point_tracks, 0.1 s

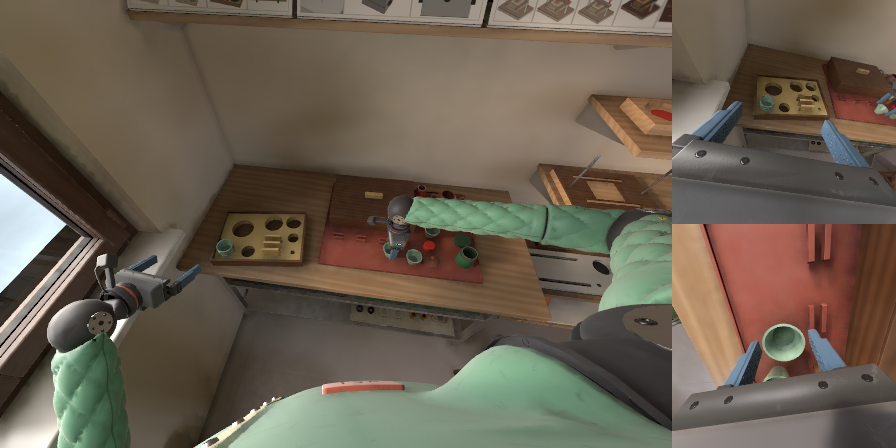R 199 87 966, 0 61 79, 2 -79 61, 66. L -396 101 655, 19 -36 91, 98 17 -13, 110. Base. Head -13 52. Camera 866, 0 -61 -79
0: (396.3, 227.0, 0.871)
1: (391.6, 257.4, 0.940)
2: (389.1, 237.3, 0.992)
10: (128.8, 294.0, 0.545)
11: (196.9, 269.7, 0.646)
12: (149.2, 259.3, 0.664)
base: (0.000, 0.000, 0.000)
head: (-0.226, 0.909)

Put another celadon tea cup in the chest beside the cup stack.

0: (396.2, 227.0, 0.872)
1: (391.5, 257.0, 0.941)
2: (388.9, 237.8, 0.992)
10: (128.8, 294.0, 0.545)
11: (196.9, 269.7, 0.646)
12: (149.3, 259.3, 0.664)
head: (-0.224, 0.908)
